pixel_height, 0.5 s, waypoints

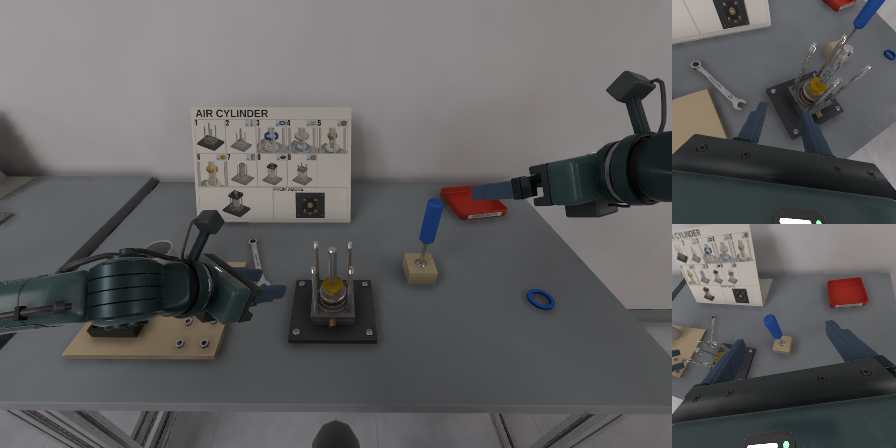R 257 216 368, -28 57 77, 94 0 34, 110. L -114 371 318, 47 65 60, 79 0 -61, 46. Base. Head 0 38. Camera 496, 0 62 79, 100 0 0

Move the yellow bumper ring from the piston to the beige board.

R513184280 L308292104516516487503 B500500500 E501499
